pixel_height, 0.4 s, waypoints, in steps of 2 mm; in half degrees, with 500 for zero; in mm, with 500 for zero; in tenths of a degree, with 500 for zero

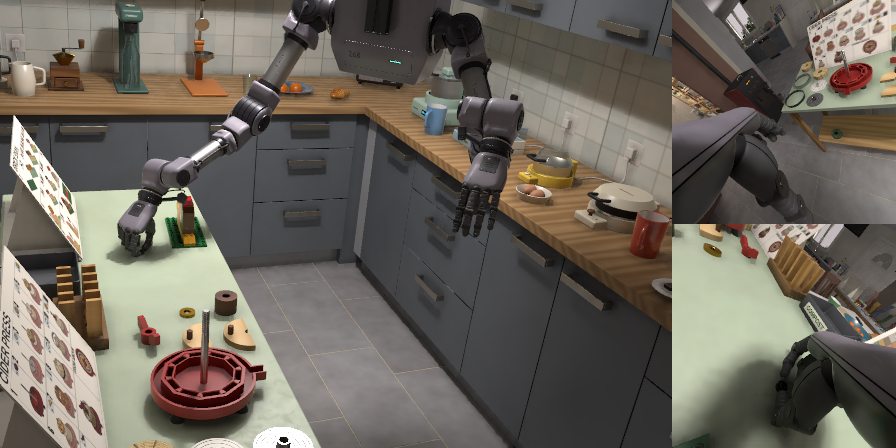R -434 890 1715, 0 100 0, -41 0 -91, 9, tips 15 30 108, 22 63 110, 5 43 74, -11 40 66, -27 37 59. L 331 551 1351, 0 100 0, 40 0 91, 96, tips 15 12 123, 26 -105 124, 5 -106 125, -16 -106 122, -40 -102 103. Base. Camera 1730, 4 40 92, 99 -10 0

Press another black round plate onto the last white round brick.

R139253420500500500493t500503500i499492500m500500500r500500500l500500500 Lt500500500 B500500500
